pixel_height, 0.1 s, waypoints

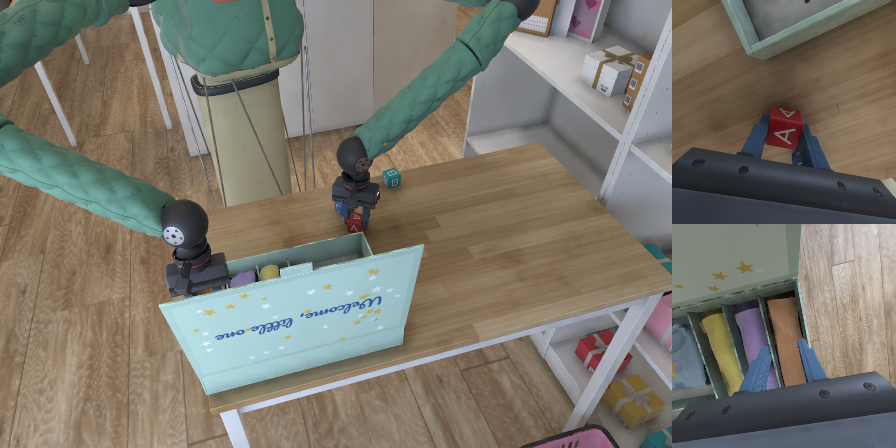R -288 836 642, 6 97 -21, -96 0 -27, 38. L 13 933 1004, 0 100 0, -94 0 35, 39. Base. Camera 962, -3 68 73, 100 4 0

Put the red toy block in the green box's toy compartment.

R209313126500500500500 L355212062500500500492 B500500500
